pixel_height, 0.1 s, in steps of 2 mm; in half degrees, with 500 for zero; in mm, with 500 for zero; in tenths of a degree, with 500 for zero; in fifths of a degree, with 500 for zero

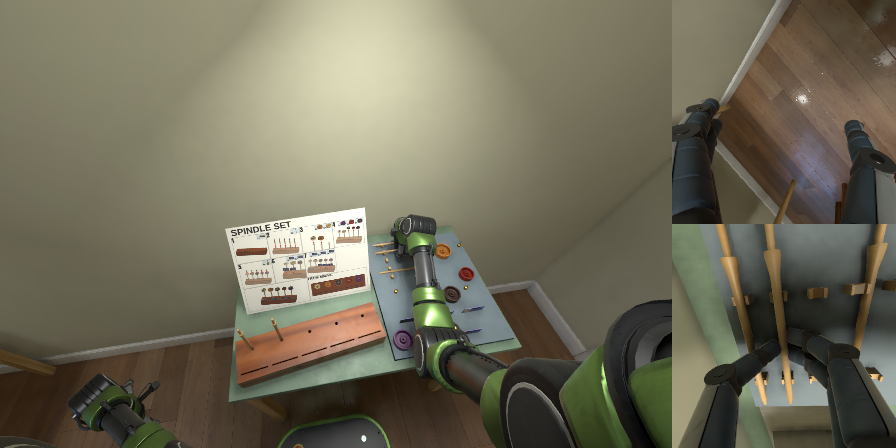R 232 818 589, -1 100 5, 16 5 -99, 3, tips 0 -10 145, 12 9 147, -12 10 146. L -595 976 123, -33 91 25, 67 42 -61, 126, tips 0 75 145, 12 -74 147, -12 -74 147. Base. Head -9 49. Camera 1657, 0 75 66, 100 0 0

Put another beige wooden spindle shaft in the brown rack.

R397248420500500500497t500510496i500491497m500494498 L140403340 B500500500
